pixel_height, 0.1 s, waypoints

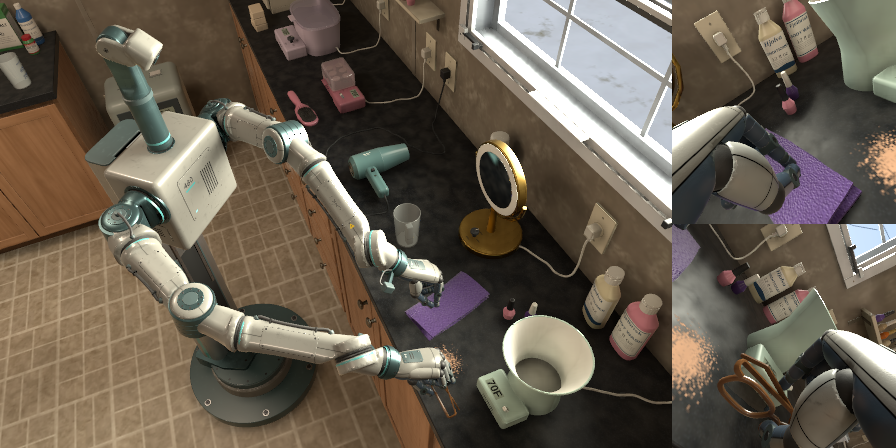R 110 1054 458, 43 86 -28, 89 -35 29, 17, tips 15 19 122, 15 70 122, 7 32 70, -8 29 64, -17 31 56. L 111 1065 666, 12 97 -22, -98 8 -19, 0, tips 22 -48 118, 21 -60 122, 6 -36 87, -8 -31 78, -19 -32 71. Camera 1135, -8 75 66, 99 11 0

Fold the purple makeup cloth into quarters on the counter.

R441383081500500500485t501511498i501489498m500500500r500500498l501500501 L424304070492486508500t500498499i500503500m500500500r500500500l500500501
